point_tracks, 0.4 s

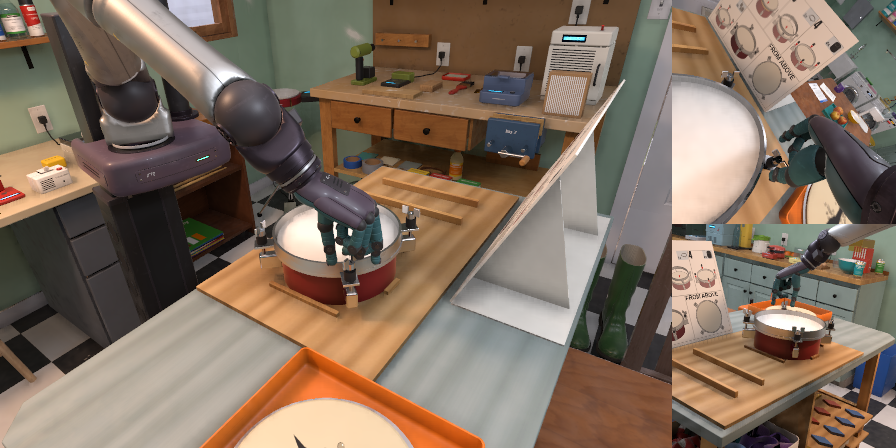R 20 45 617, 4 86 50, 99 2 -12, 28, tips 15 21 127, 22 83 129, 5 45 102, -10 42 58, -22 41 52. Base. Camera 469, -5 -86 -50
0: (346.5, 176.7, 0.557)
1: (332.2, 254.2, 0.620)
2: (365.8, 255.3, 0.614)
3: (0.015, 0.021, 0.127)
4: (0.022, 0.083, 0.129)
5: (0.005, 0.045, 0.102)
6: (-0.010, 0.042, 0.058)
7: (-0.022, 0.041, 0.052)
base: (0.000, 0.000, 0.000)

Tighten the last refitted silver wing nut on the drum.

0: (345.0, 176.2, 0.556)
1: (315.6, 253.4, 0.622)
2: (380.3, 255.4, 0.611)
3: (0.015, -0.013, 0.123)
4: (0.015, 0.105, 0.123)
5: (0.006, 0.043, 0.075)
6: (-0.010, 0.041, 0.064)
7: (-0.021, 0.040, 0.058)
